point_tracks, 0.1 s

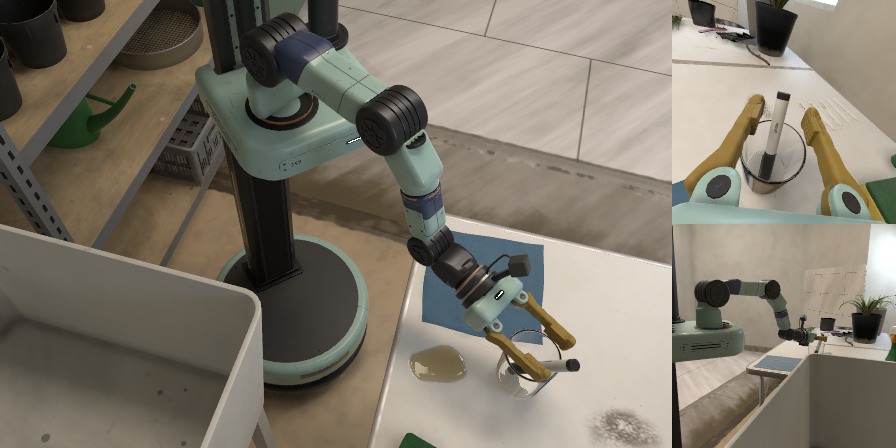R 295 180 815, 70 68 -22, -70 58 -43, 48. Camera 886, 1 -58 -81
0: (483.3, 292.2, 0.842)
1: (562.2, 337.2, 0.829)
2: (535.4, 370.4, 0.800)

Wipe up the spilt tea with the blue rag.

0: (483.3, 292.1, 0.841)
1: (562.2, 337.1, 0.829)
2: (535.4, 370.3, 0.800)
